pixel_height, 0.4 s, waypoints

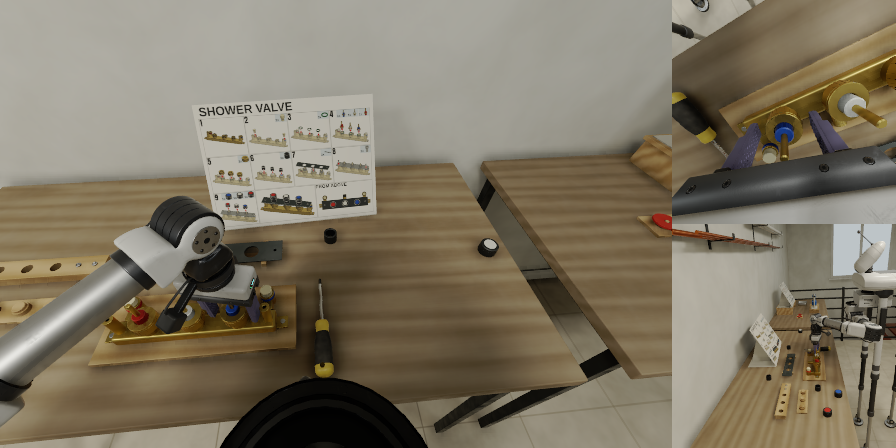R -184 490 242, 0 100 -1, -99 0 12, 68. Base. Head -6 47. Camera 563, 0 73 68, 100 0 0

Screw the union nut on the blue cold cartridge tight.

R233311072500454500500 B500500500
